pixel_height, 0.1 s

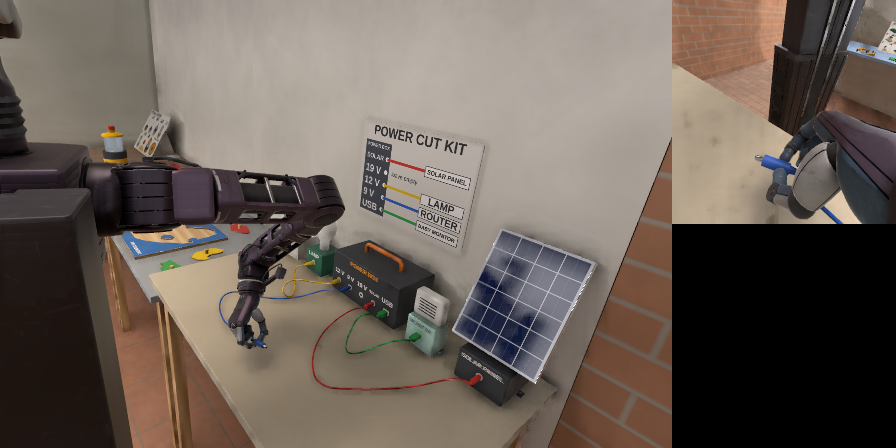R -133 587 694, 43 86 -28, -58 3 -82, 3, tips 14 27 91, 15 47 92, 6 37 56, -8 35 50, -18 34 45. Base. Camera 639, 3 37 93, 100 -8 0

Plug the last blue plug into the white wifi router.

R256345053500500500497t501504499i501496498m500500500r500500500l500500500 B515505499
